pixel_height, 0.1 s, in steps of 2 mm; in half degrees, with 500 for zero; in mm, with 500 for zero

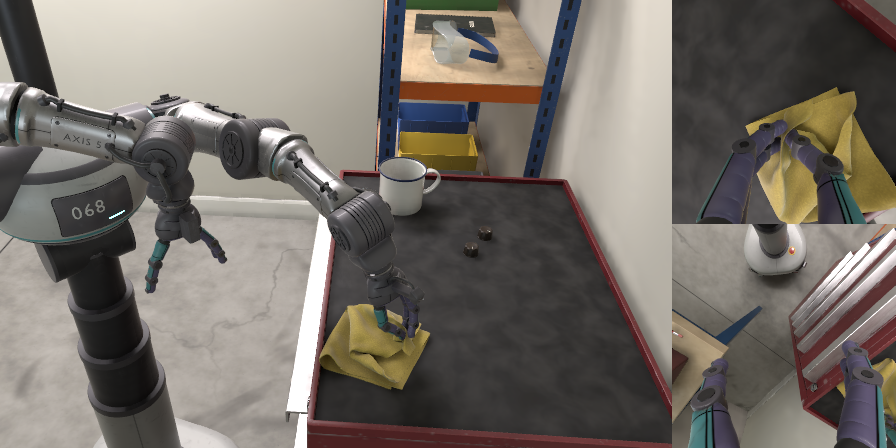R -189 483 586, 0 100 0, 76 0 65, 83, tips 0 -50 96, 8 49 97, -8 49 97. L 95 562 560, 36 93 -9, -79 25 -56, 0, tips 0 5 98, 8 -3 99, -8 -4 98. Camera 1573, 0 57 82, 100 -1 0

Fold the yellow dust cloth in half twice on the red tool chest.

R185268545 L412321506497484497500t500487494i500511495m500508496
